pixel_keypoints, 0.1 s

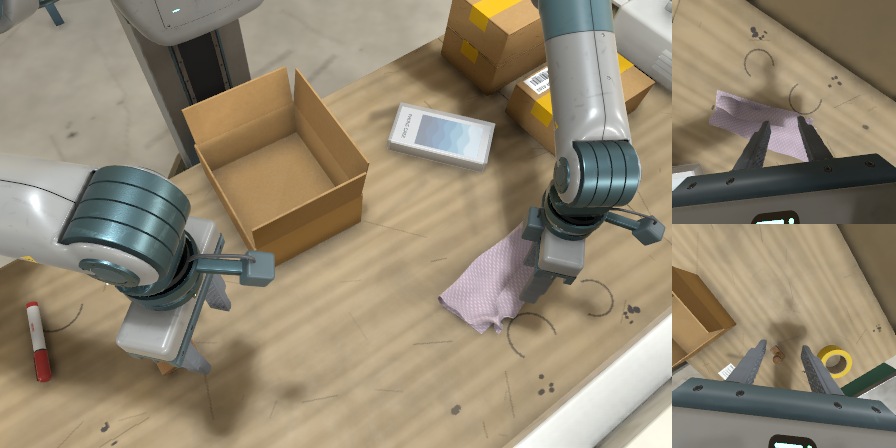R -147 126 594, 0 48 88, -20 86 -47, 65. L 297 82 784, 5 53 85, -29 82 -50, 50. Camera 809, -1 -48 -88

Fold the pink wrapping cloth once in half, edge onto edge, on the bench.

R405578529425593520421684527 L729501509704590511699528511
